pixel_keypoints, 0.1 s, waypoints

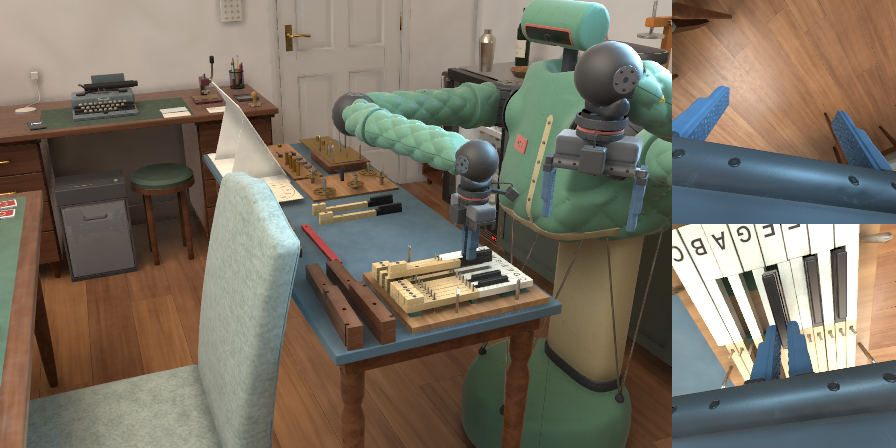R 290 62 1480, 0 92 39, 35 36 -86, 9. L 376 -13 1010, 2 92 39, 87 18 -46, 110. Camera 1557, -2 -92 -39

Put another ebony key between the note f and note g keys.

R635466501628540498633546504 L759369501796496500706474501
